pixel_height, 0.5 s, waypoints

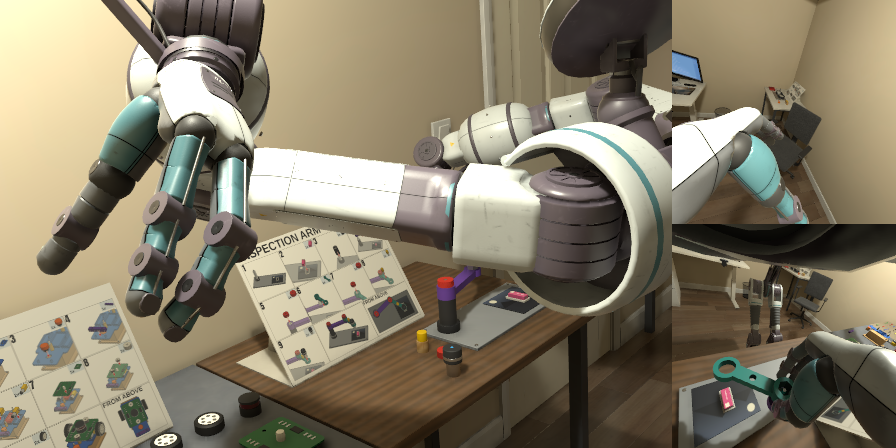R 264 573 1684, 21 98 -3, -7 -2 -100, 33, tips 22 32 153, 34 84 154, 9 86 154. L -157 137 432, -53 70 -48, -67 0 74, 119, tips 21 14 152, 30 -130 154, 6 -130 154. Base. Camera 720, -3 27 96, 99 10 0

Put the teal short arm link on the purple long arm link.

R471254134500500500485t503527492i498488497m499486495 L104269583t500500500i500500500m500500500 B500500500
